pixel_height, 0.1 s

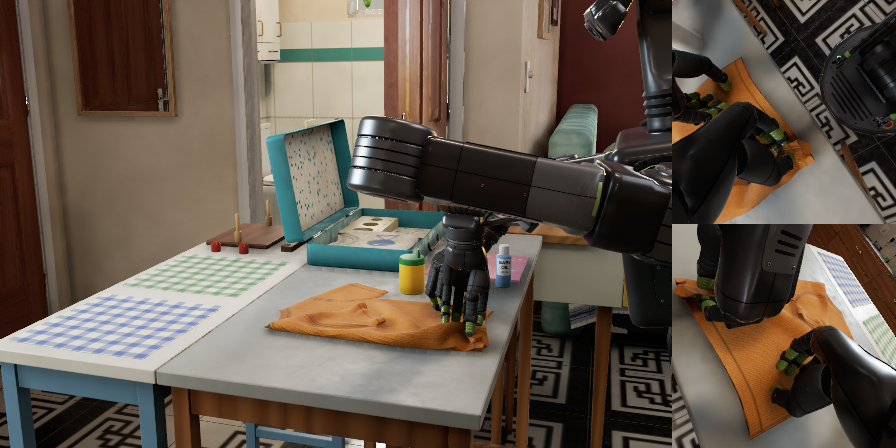R 207 445 1285, -2 100 -1, -96 -2 -29, 20, tips 16 29 123, 21 64 125, 4 64 125, -13 59 122, -27 61 109. L 209 433 1142, -17 85 -49, -28 -52 -81, 0, tips 16 -41 122, 20 -55 124, 4 -56 124, -13 -54 122, -28 -56 110. Base. Camera 460, 0 22 98, 100 2 0

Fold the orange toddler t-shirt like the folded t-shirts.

R455309012500500500502t499498500i500500500m500501500r500500500l500500500 L470329028t500497499i500503499m500500500r500500500l500500500 B500500500
